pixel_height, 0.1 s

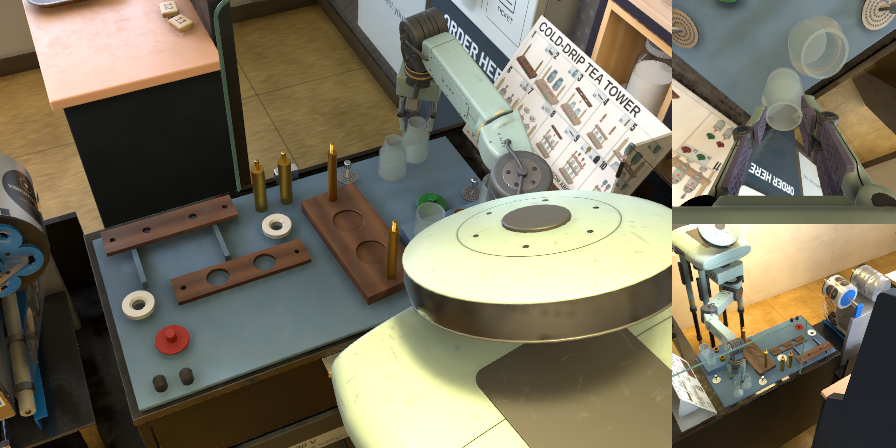R 170 997 1192, 5 98 17, -96 0 28, 38. Base. Camera 1111, 0 74 67, 100 0 0

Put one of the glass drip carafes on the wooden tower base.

R425112145500500500491 B500500500
